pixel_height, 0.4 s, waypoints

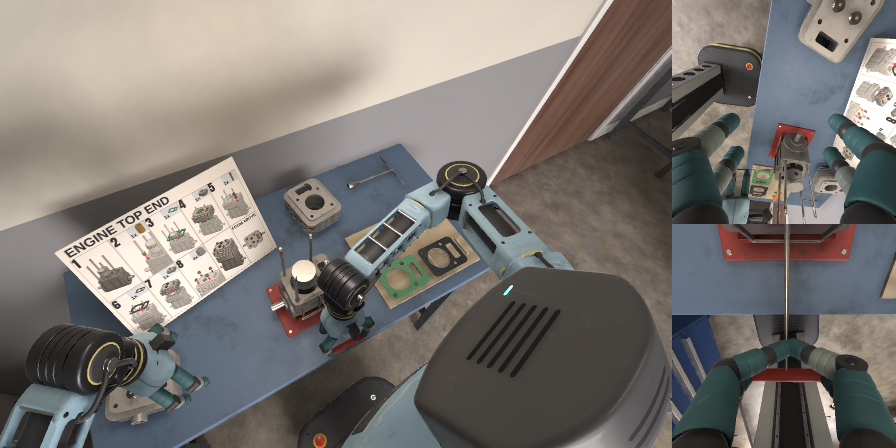R 58 777 207, 7 99 -13, 87 1 49, 0, tips 19 1 125, 19 9 128, -19 44 131, -19 -40 131. L -230 640 115, 15 98 14, -69 0 73, 82, tips 19 49 131, 19 -49 131, -19 -49 131, -19 49 131. Base. Camera 923, 5 84 54, 100 -6 0

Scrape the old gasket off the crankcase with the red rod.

R347332143498501498500t500527478i500457456m500432463r500564462 L177365282500500500501t500500500i500500500m500500500r500500500 B500500500
